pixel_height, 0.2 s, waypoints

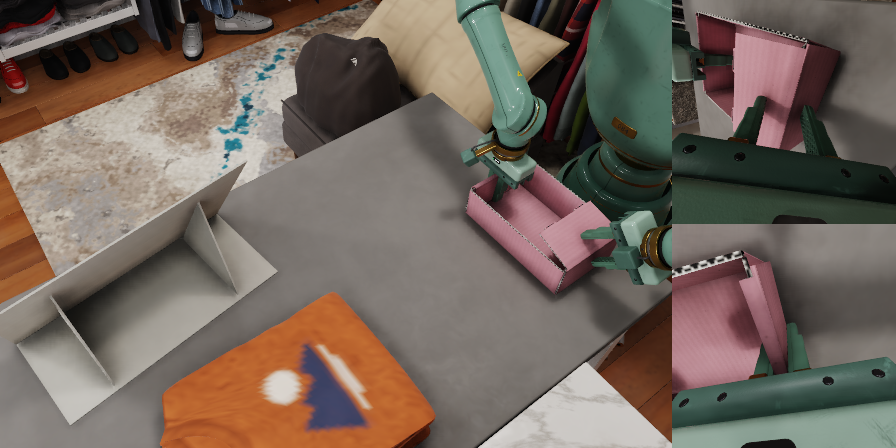R 316 909 808, 0 100 1, -57 -1 82, 9. L 449 847 622, -38 74 55, 42 67 -62, 43. Base. Camera 925, 0 78 62, 100 0 0

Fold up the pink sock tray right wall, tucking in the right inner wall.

R494192015501500501495 L593248075486500490494 B500500500
